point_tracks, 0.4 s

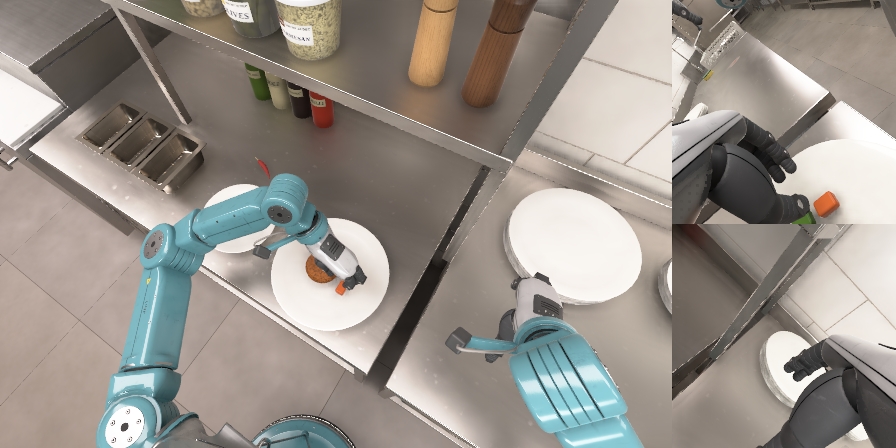R 252 141 529, 5 46 89, 54 -76 36, 96, tips 15 -12 123, 21 106 124, 4 106 125. L 6 108 734, 5 45 89, -85 -45 28, 25, tips 15 -27 124, 21 -66 126, 4 -67 125. Camera 805, -5 -46 -89
0: (543.9, 295.9, 0.423)
1: (491.1, 353.8, 0.508)
2: (519.7, 286.0, 0.550)
3: (0.015, -0.012, 0.123)
4: (0.021, 0.106, 0.124)
5: (0.004, 0.106, 0.125)
10: (335.2, 253.7, 0.627)
11: (328.8, 270.6, 0.740)
12: (347.4, 281.4, 0.727)
13: (0.015, -0.027, 0.124)
14: (0.021, -0.066, 0.126)
15: (0.004, -0.067, 0.125)

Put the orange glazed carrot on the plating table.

10: (336.2, 262.2, 0.662)
11: (330.2, 277.4, 0.775)
12: (347.9, 288.0, 0.762)
14: (0.021, -0.067, 0.126)
15: (0.004, -0.066, 0.125)
